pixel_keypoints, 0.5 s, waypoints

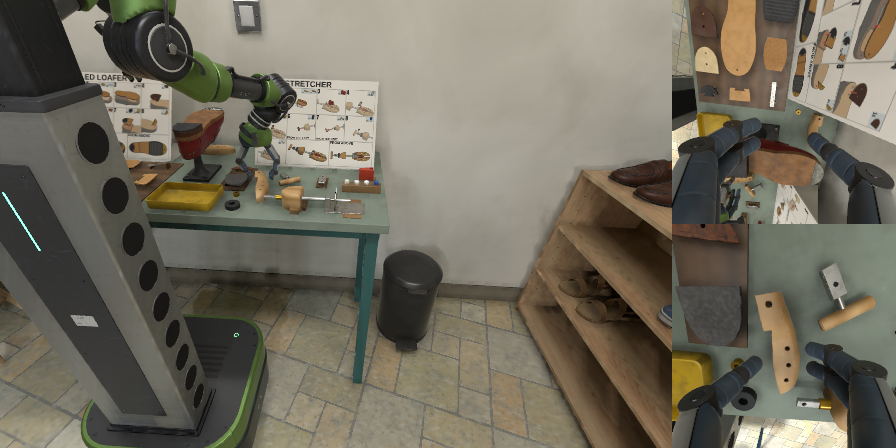R -225 -151 945, -2 83 56, 99 -6 12, 47, tips 0 -32 146, 12 31 147, -12 31 146. L -590 -453 959, -2 83 55, 3 -55 83, 50, tips 0 34 145, 12 -33 147, -12 -33 147. Base. Camera 1265, 2 -83 -56

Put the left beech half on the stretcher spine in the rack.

R421384523413441521438440522t500500500i500500500m500501501 L291206500312273504298278496t500500500i500500500m500500500 B500500500
